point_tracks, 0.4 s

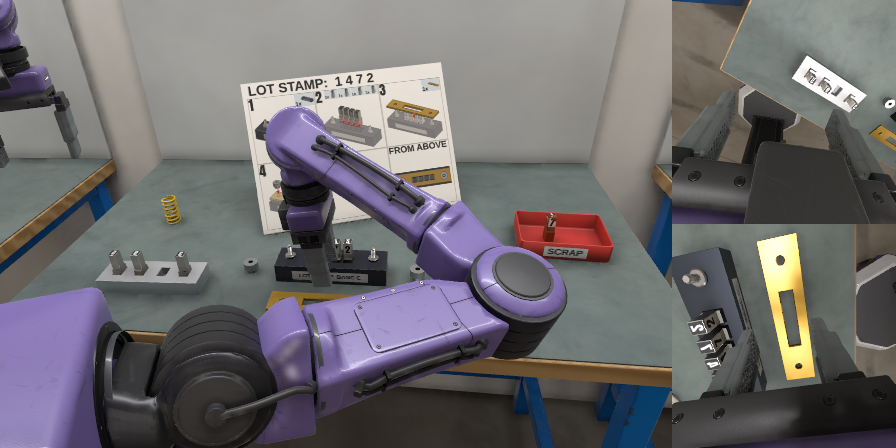R -17 65 758, 18 85 50, -14 52 -84, 54. L -458 -110 754, 6 85 52, 97 -17 19, 94. Camera 519, -5 -85 -52
0: (308.1, 197.2, 0.698)
1: (327.5, 251.3, 0.789)
2: (319.9, 279.9, 0.727)
10: (5.6, 72.4, 0.692)
11: (76.4, 146.0, 0.764)
12: (-3.6, 157.0, 0.743)

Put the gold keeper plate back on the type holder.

0: (317.9, 220.5, 0.711)
1: (327.2, 271.7, 0.804)
2: (319.6, 301.2, 0.741)
10: (5.6, 72.6, 0.692)
11: (76.4, 146.2, 0.765)
12: (-3.6, 157.1, 0.744)
